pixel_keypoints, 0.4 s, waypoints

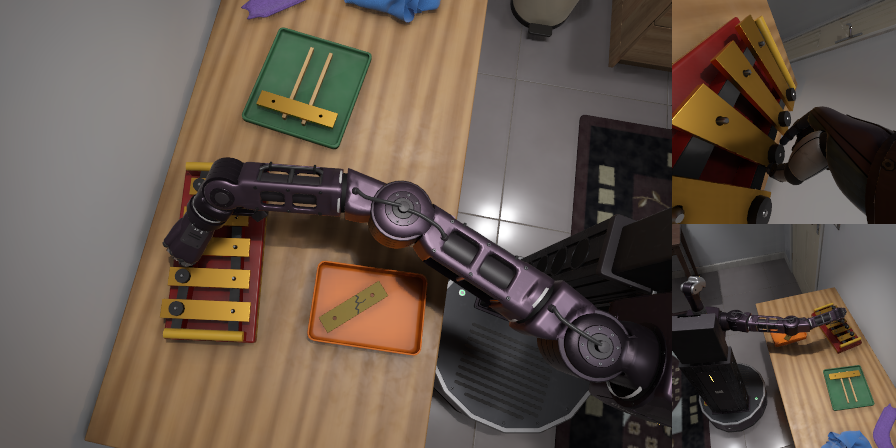R -270 39 827, -45 4 89, -38 90 -23, 17, tips 13 19 104, 13 60 105, 6 36 62, -8 33 55, -18 32 50. Base. Camera 892, -1 -25 -97

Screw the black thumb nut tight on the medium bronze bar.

R362534498357519499348542501t500502500i500497500m500500500r500500499l500500500
